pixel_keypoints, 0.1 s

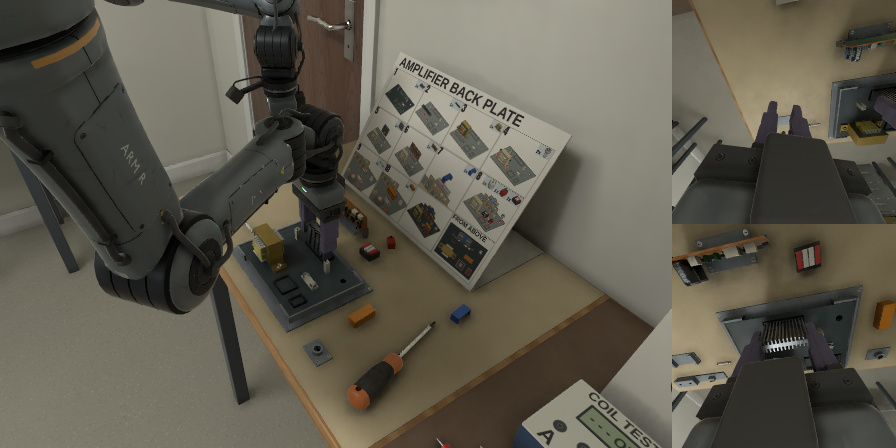R -31 19 884, 0 78 63, 54 53 -65, 59. L -106 -156 1004, 0 78 63, 22 61 -76, 20. Base. Camera 630, 0 -78 -63

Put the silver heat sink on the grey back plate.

R481434503472502499491533507 L444303500 B500500500
